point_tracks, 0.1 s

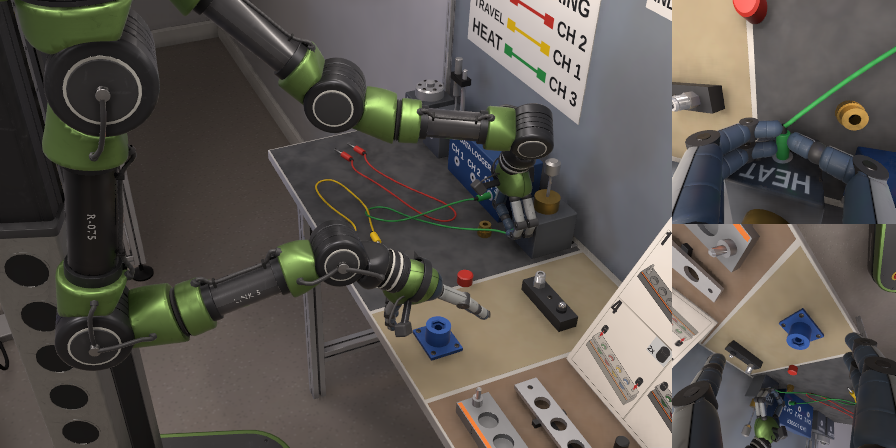R 157 143 1262, 41 49 77, -91 10 41, 126, tips 0 -75 146, 12 74 147, -12 74 147. L 338 20 1535, 9 91 39, -29 -35 89, 6, tips 0 12 129, 12 -10 131, -12 -13 131. Base. Camera 989, -2 -80 -60
0: (409.1, 280.6, 1.170)
1: (480.1, 311.4, 1.232)
2: (391.2, 316.5, 1.292)
3: (0.000, -0.075, 0.146)
4: (0.012, 0.074, 0.147)
5: (-0.012, 0.074, 0.147)
10: (511.3, 174.7, 1.487)
11: (508.5, 231.0, 1.546)
12: (515.1, 236.0, 1.523)
13: (0.000, 0.012, 0.129)
14: (0.012, -0.010, 0.131)
15: (-0.012, -0.013, 0.131)
base: (0.000, 0.000, 0.000)

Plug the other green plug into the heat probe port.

0: (409.1, 280.5, 1.170)
1: (480.1, 311.4, 1.232)
2: (391.2, 316.5, 1.292)
10: (510.8, 175.1, 1.488)
11: (507.8, 231.3, 1.547)
12: (514.8, 236.6, 1.522)
13: (0.000, 0.015, 0.129)
14: (0.012, -0.014, 0.130)
15: (-0.012, -0.015, 0.130)
